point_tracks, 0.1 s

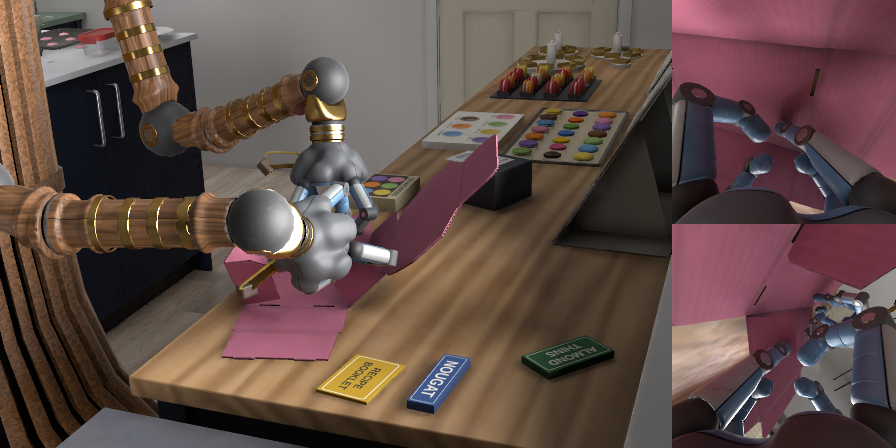R 12 49 1428, 37 18 91, 16 -98 13, 14, tips 0 1 179, 34 0 132, 0 34 133, -34 0 132. L -5 41 1641, 5 100 6, -66 -1 75, 9, tips 0 -6 175, 35 0 132, 0 -35 132, -34 0 132. Base. Camera 1411, -5 -94 -34
0: (311.7, 243.0, 1.318)
1: (341.3, 267.3, 1.426)
2: (344.9, 245.1, 1.430)
3: (0.000, 0.001, 0.179)
4: (0.034, 0.000, 0.132)
5: (0.000, 0.034, 0.133)
6: (-0.034, 0.000, 0.132)
10: (328.5, 176.4, 1.633)
11: (326.2, 246.5, 1.651)
12: (337.6, 247.0, 1.630)
13: (0.000, -0.006, 0.175)
14: (0.035, 0.000, 0.132)
15: (0.000, -0.035, 0.132)
16: (-0.034, 0.000, 0.132)
base: (0.000, 0.000, 0.000)

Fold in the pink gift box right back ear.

0: (311.2, 243.4, 1.317)
1: (340.7, 268.0, 1.424)
2: (344.4, 245.1, 1.429)
3: (0.000, -0.001, 0.179)
4: (0.034, 0.000, 0.133)
6: (-0.034, 0.000, 0.133)
10: (328.0, 183.7, 1.637)
11: (319.7, 253.0, 1.666)
12: (341.2, 254.8, 1.624)
13: (0.000, 0.021, 0.187)
14: (0.034, 0.000, 0.132)
